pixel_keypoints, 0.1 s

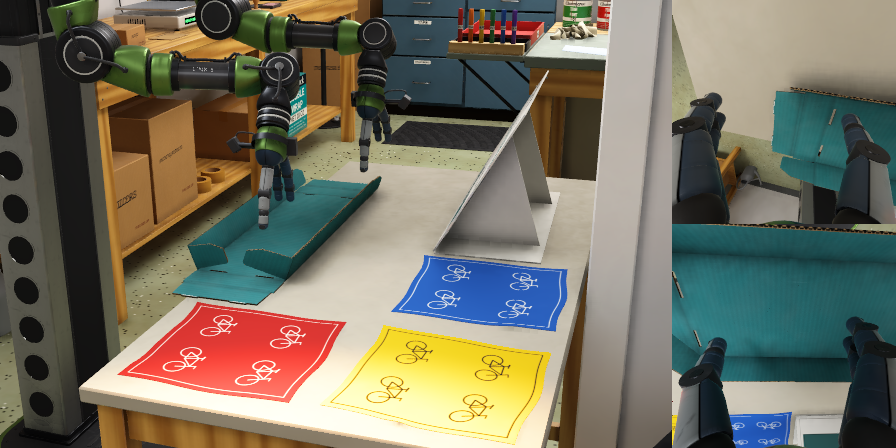R -113 -31 1717, 1 93 36, 20 -35 91, 126, tips 0 -75 145, 12 74 146, -12 74 146. L 82 -160 2026, 7 86 50, -31 50 -81, 126, tips 0 75 145, 12 -74 147, -12 -74 147. Base. Camera 621, -1 -94 -34

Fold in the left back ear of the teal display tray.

R441388517431500518456462515t500500500m500501500 L547309513540407514558361513t500499500m500501500 B500500500
